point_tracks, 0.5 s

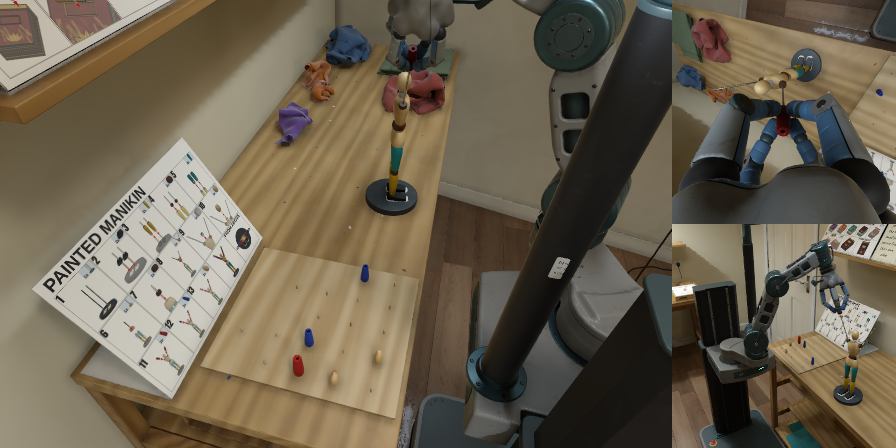R 143 -312 818, 3 35 94, -75 63 -21, 17, tips 0 -18 157, 17 0 157, 0 18 157, -19 0 157. Base. Camera 758, 0 -73 -68
0: (420.8, 4.7, 0.705)
1: (417.7, 51.6, 0.822)
2: (403.9, 62.3, 0.814)
3: (0.000, -0.018, 0.157)
4: (0.017, 0.000, 0.157)
5: (0.000, 0.018, 0.157)
6: (-0.019, 0.000, 0.157)
base: (0.000, 0.000, 0.000)

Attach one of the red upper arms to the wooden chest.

0: (419.5, 9.8, 0.713)
1: (414.6, 57.1, 0.828)
2: (406.2, 63.6, 0.824)
3: (0.000, -0.017, 0.157)
4: (0.013, 0.000, 0.156)
5: (0.000, 0.014, 0.155)
6: (-0.015, 0.000, 0.156)
